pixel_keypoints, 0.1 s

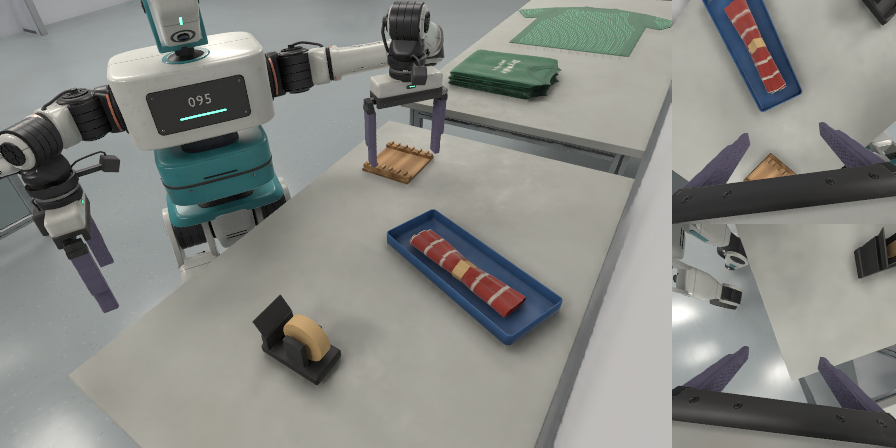R -400 97 773, 12 82 56, 45 46 -77, 128. L 142 -149 926, 7 77 63, -96 22 -16, 128. Base. Camera 659, -8 -77 -63

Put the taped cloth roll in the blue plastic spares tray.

done
